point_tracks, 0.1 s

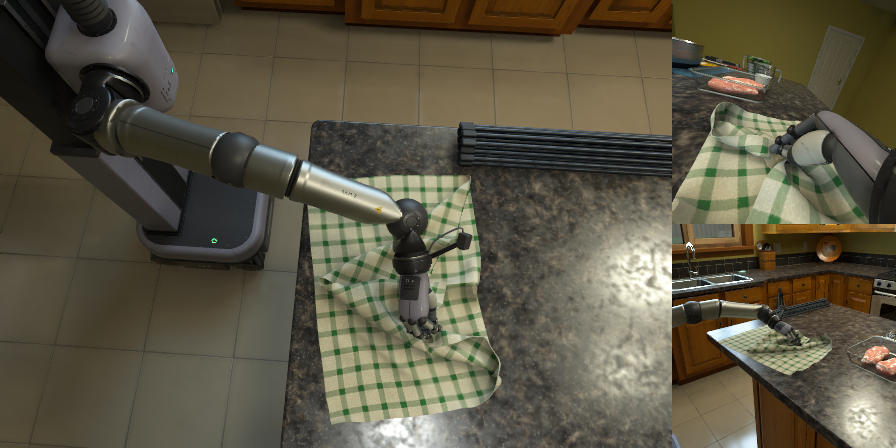R 173 182 807, 48 67 57, -39 74 -55, 0, tips 10 43 102, 18 36 103, 1 44 106, -11 42 103. Camera 1767, 0 -33 -95
0: (407.5, 286.7, 0.739)
1: (436.0, 322.7, 0.813)
2: (432.8, 332.6, 0.802)
3: (0.010, 0.043, 0.102)
4: (0.018, 0.036, 0.103)
5: (0.001, 0.044, 0.106)
6: (-0.011, 0.042, 0.103)

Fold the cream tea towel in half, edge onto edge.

0: (407.4, 287.0, 0.739)
1: (437.7, 317.5, 0.818)
2: (430.9, 338.8, 0.795)
3: (0.013, 0.018, 0.105)
4: (0.019, 0.055, 0.106)
5: (0.003, 0.059, 0.105)
6: (-0.011, 0.057, 0.103)
